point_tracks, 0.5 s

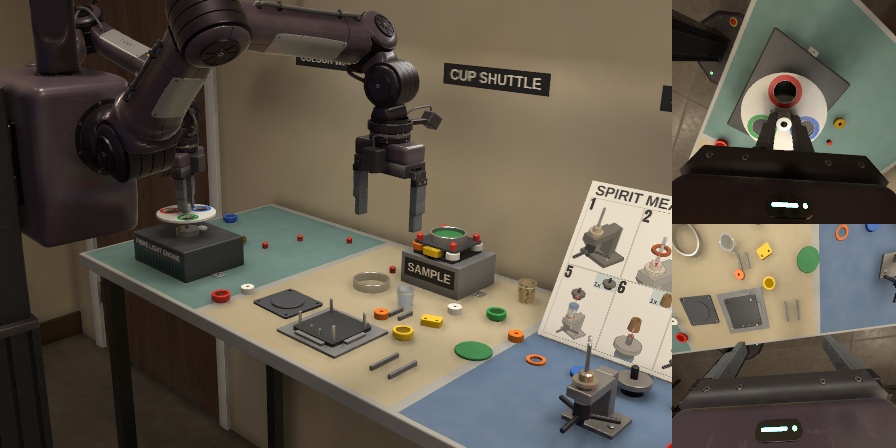R 82 -15 1228, -1 95 31, 67 24 -71, 110. L -332 -45 1701, -1 95 31, 30 -29 91, 21. Base. Camera 1485, 1 -95 -31
0: (388.7, 139.8, 1.190)
1: (358.3, 204.9, 1.273)
2: (416.6, 223.5, 1.182)
10: (182.1, 149.5, 1.664)
11: (189.4, 200.3, 1.720)
12: (180.5, 205.3, 1.682)
base: (0.000, 0.000, 0.000)

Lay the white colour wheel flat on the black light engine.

0: (388.7, 139.8, 1.190)
1: (358.3, 204.9, 1.273)
2: (416.5, 223.6, 1.182)
10: (182.5, 156.4, 1.669)
11: (187.5, 208.1, 1.715)
12: (183.2, 210.6, 1.697)
